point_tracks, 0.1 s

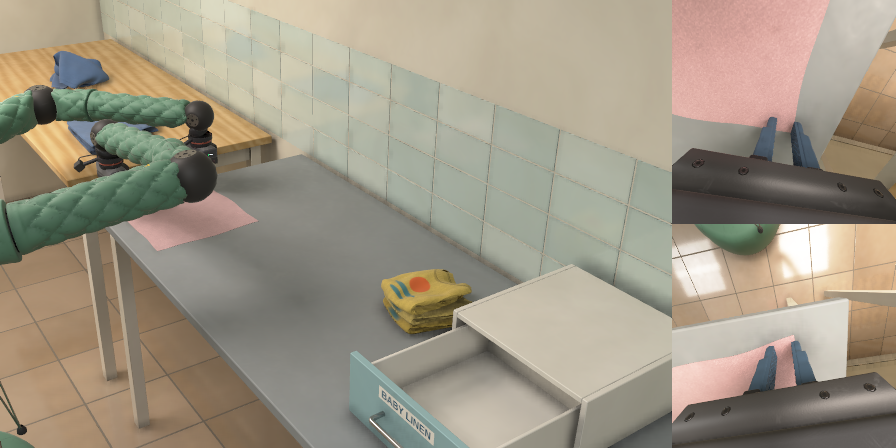R -620 -54 2317, -1 89 45, -60 -37 71, 22. L -398 -127 2464, 0 89 45, -60 -36 71, 21. Base. Camera 1020, 1 -89 -45
0: (110.1, 164.6, 2.262)
1: (118.1, 206.5, 2.302)
2: (112.1, 201.3, 2.332)
10: (199.5, 143.3, 2.410)
11: (198.9, 178.5, 2.479)
12: (205.6, 183.1, 2.449)
base: (0.000, 0.000, 0.000)

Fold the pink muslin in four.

0: (110.3, 165.7, 2.264)
1: (118.4, 207.6, 2.304)
2: (112.4, 202.4, 2.334)
10: (200.0, 144.6, 2.411)
11: (199.4, 179.8, 2.480)
12: (206.1, 184.3, 2.450)
